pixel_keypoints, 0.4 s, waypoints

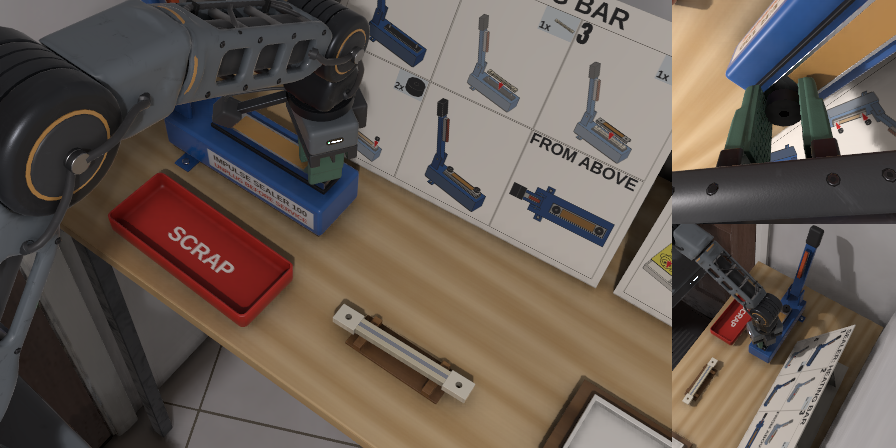R -18 -73 939, -2 58 82, -31 -78 54, 24. Camera 815, 2 -58 -81

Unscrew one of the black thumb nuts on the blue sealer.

R485293499492432494477376503
